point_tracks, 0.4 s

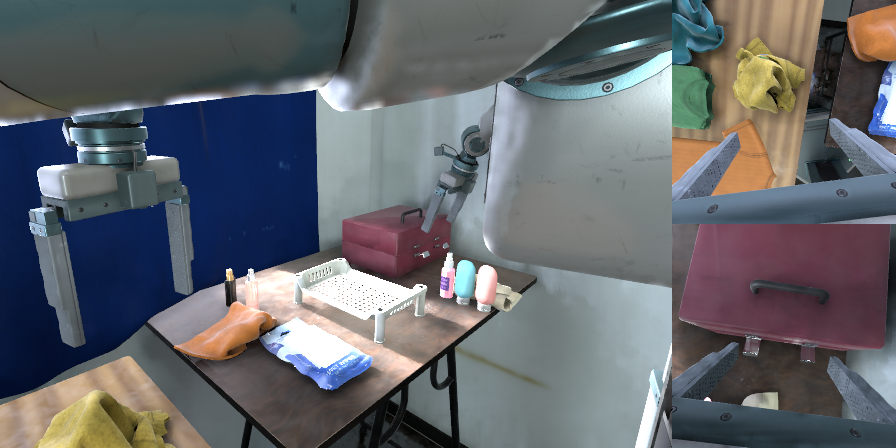R 306 -4 1193, -25 84 49, 70 -19 68, 128. L -234 94 469, 0 96 27, 49 -23 84, 128. Base. Camera 461, 1 -96 -27
0: (454.2, 186.0, 1.134)
1: (424.5, 226.7, 1.143)
2: (451.0, 217.1, 1.244)
10: (119.4, 203.2, 0.437)
11: (185.0, 281.5, 0.531)
12: (66.9, 333.4, 0.407)
base: (0.000, 0.000, 0.000)

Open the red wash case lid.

0: (457.5, 180.6, 1.123)
1: (418.8, 214.4, 1.146)
2: (445.6, 206.3, 1.247)
10: (119.5, 203.1, 0.436)
11: (185.1, 281.5, 0.531)
12: (66.9, 333.4, 0.406)
